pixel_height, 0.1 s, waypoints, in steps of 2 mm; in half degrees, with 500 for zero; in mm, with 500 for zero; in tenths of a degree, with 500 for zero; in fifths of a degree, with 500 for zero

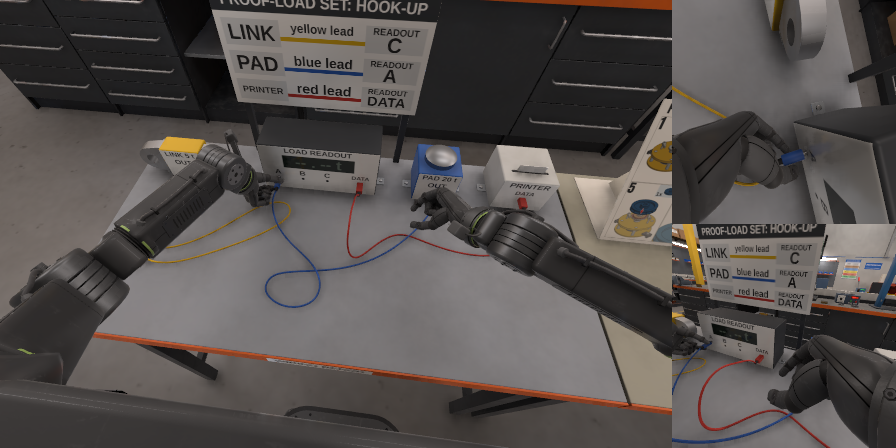R 151 500 360, -60 77 20, 11 -17 98, 12, tips 13 22 104, 13 56 105, 5 36 62, -9 34 55, -18 32 50. L -146 596 522, 72 49 49, 58 -81 -3, 10, tips 12 -23 104, 12 -55 106, 5 -37 62, -8 -34 55, -18 -33 50. Base. Head 7 56. Camera 1487, 0 83 56, 100 0 0

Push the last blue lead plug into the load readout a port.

R414215493500500500501t500500501i500501500m500500500r500500500l500500500 L275183445500500500493t501496500i501507499m500501499r500500500l500500500 B500501500 E499499
